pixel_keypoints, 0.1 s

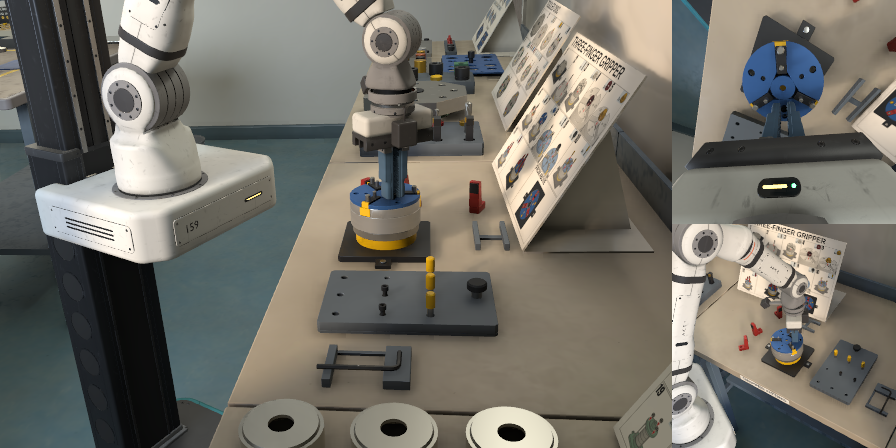R 87 -53 1055, 4 92 39, 91 -19 37, 9. Base. Camera 468, -5 -92 -39

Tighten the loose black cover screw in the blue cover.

R555331500549447506562447494 B500500500
